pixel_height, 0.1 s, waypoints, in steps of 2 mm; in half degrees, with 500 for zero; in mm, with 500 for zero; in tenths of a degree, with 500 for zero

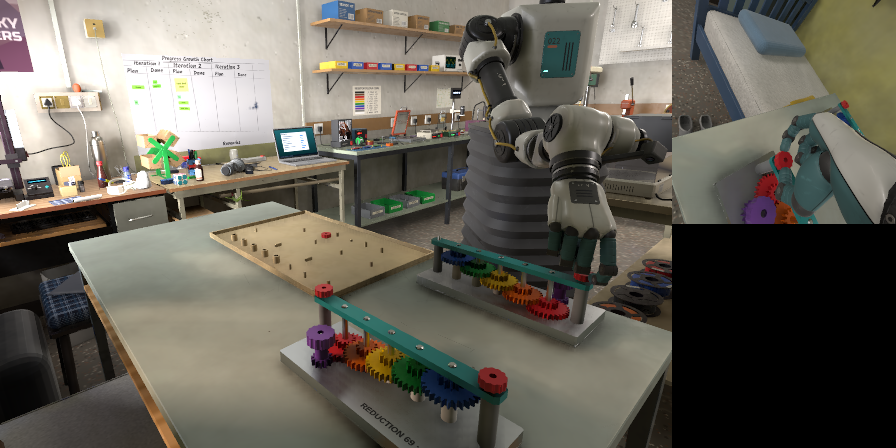R 342 253 520, -2 100 0, -28 0 -96, 8, tips 12 32 107, 23 64 109, 6 45 71, -10 42 62, -21 40 56. Base. Camera 1160, -1 30 95, 100 3 0

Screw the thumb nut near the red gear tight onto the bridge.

R581279453500500500492t507503497i495494497m500500499r500500500l501500499
